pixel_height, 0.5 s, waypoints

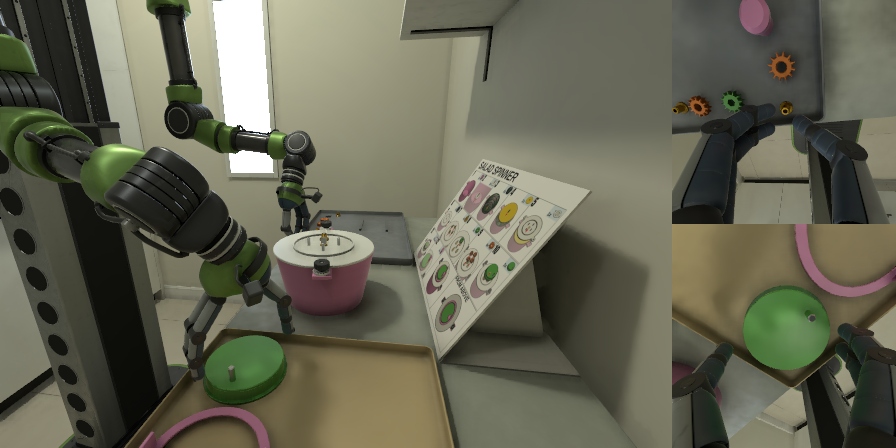R -131 286 365, 0 100 0, -81 0 -59, 116, tips 0 -67 145, 12 66 147, -12 66 147. L -113 278 813, 5 99 12, -41 13 -90, 19, tips 0 18 146, 12 -18 147, -12 -17 147. Base. Camera 336, 0 29 96, 100 1 0

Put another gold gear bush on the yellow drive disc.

R244342050500500500499t500500500i500500500m500500501 L295246021500500500501t500500500i500500500m500500500 B500500500
